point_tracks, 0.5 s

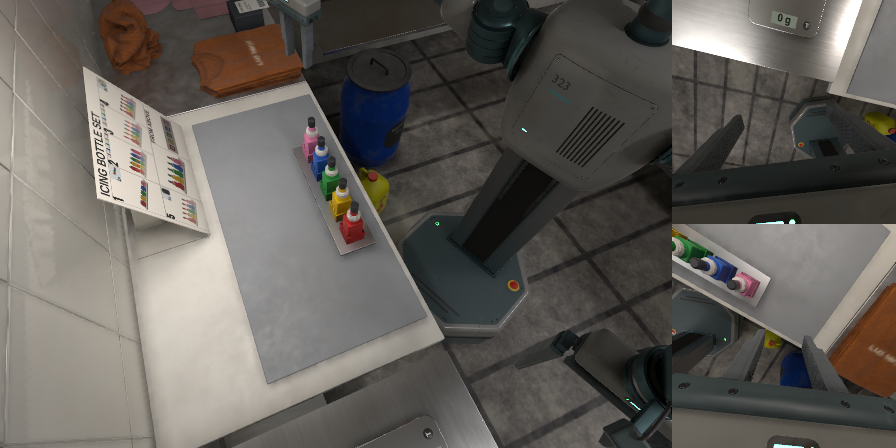R -96 -435 948, -2 49 87, -70 -63 34, 58. L 332 251 529, -1 49 87, -69 -64 35, 128. Base. Camera 876, 2 -49 -87
0: (294.1, 8.8, 0.843)
1: (308.0, 62.3, 0.935)
2: (288.0, 48.2, 0.961)
10: (622.4, 388.8, 0.425)
11: (520.2, 357.5, 0.555)
12: (613.0, 439.6, 0.504)
base: (0.000, 0.000, 0.000)

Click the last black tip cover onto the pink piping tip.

done
